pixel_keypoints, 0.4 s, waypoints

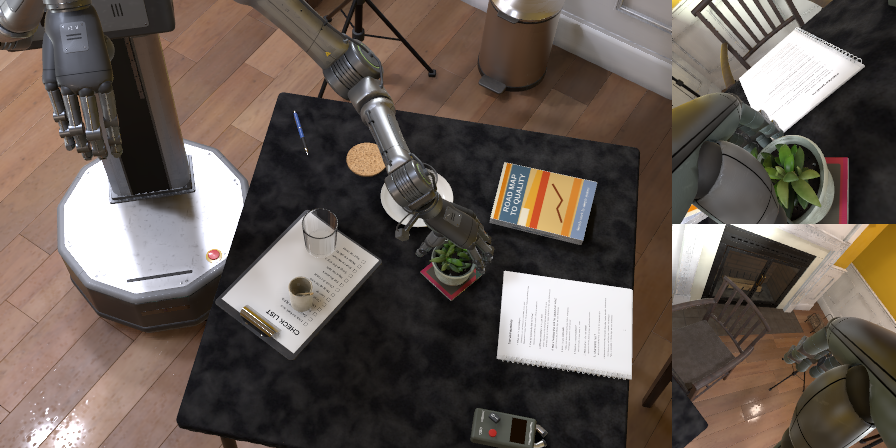R -329 -162 1376, 1 54 84, 17 83 -53, 114, tips 18 -13 147, 25 124 148, 5 125 149, -15 125 145, -33 123 122. L 252 76 2078, 1 54 84, -96 -23 16, 114, tips 18 13 147, 25 -124 148, 5 -124 149, -15 -125 145, -33 -123 122. Camera 2614, -1 -54 -84

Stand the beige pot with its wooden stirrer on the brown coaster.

R255246500271279500275386500 L622485475t501500499i500500501m500500500r500500500l500500500
